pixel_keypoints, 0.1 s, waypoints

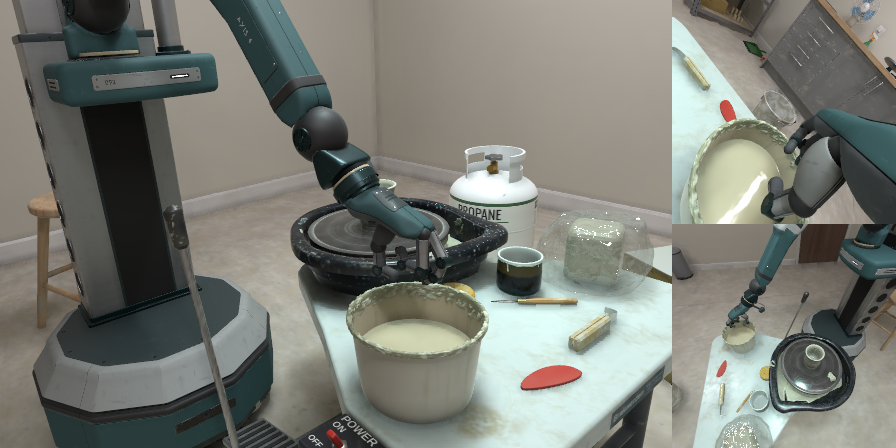R 100 81 673, 12 96 26, 76 7 -64, 22, tips 16 20 109, 17 70 108, 6 43 69. Camera 389, -6 -94 -34

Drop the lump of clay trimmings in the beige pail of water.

R563419557554542549587546549t500496498i499507499m500500505
